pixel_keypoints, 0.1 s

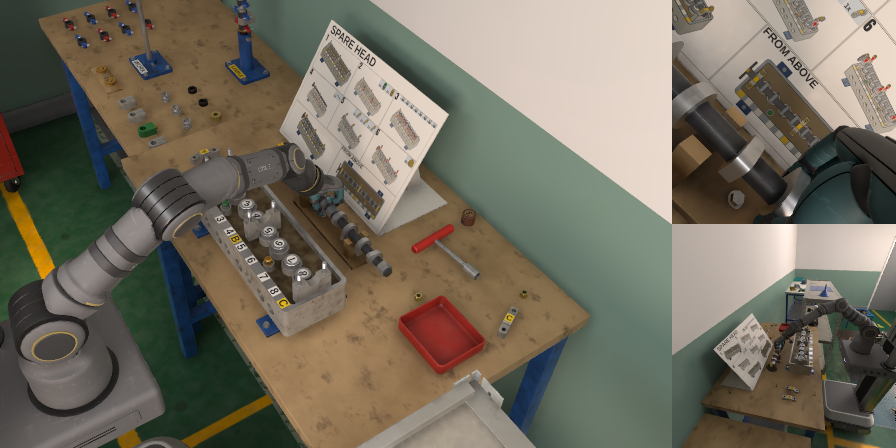R -18 -32 1509, -2 70 72, 84 -38 39, 10, tips 13 23 104, 13 54 105, 6 37 60. Base. Camera 1101, 2 -70 -72

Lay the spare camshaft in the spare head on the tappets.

R491410499487476500494470498t504535483i507466481m500500497 B500500500
